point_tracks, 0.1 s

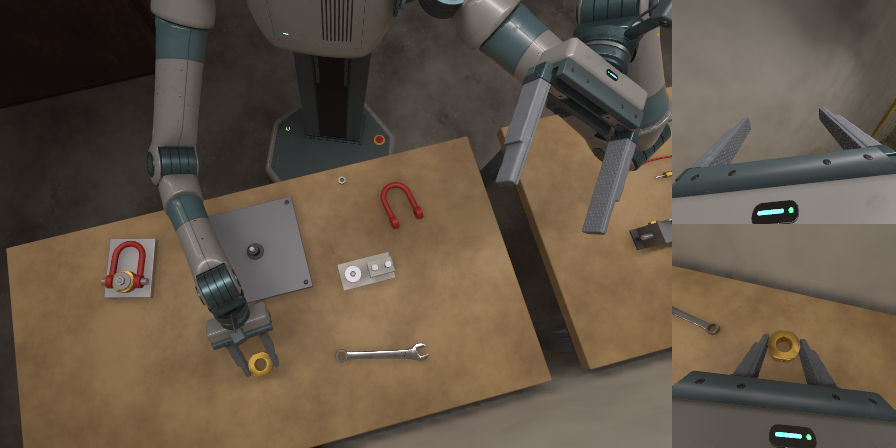R -173 324 974, 22 78 58, -95 32 -7, 55. L 246 -27 475, -36 92 -13, -87 -38 -32, 128. Camera 1976, 0 -22 -98
0: (242.1, 330.6, 0.904)
1: (275.6, 358.1, 0.977)
2: (244.4, 369.1, 0.971)
10: (583.7, 104.7, 0.491)
11: (505.5, 171.5, 0.451)
12: (597.4, 224.3, 0.499)

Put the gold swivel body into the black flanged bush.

0: (233.1, 317.2, 0.892)
1: (271.3, 341.3, 0.966)
2: (246.1, 356.3, 0.959)
10: (583.2, 104.4, 0.491)
11: (504.9, 171.2, 0.451)
12: (597.1, 224.0, 0.499)
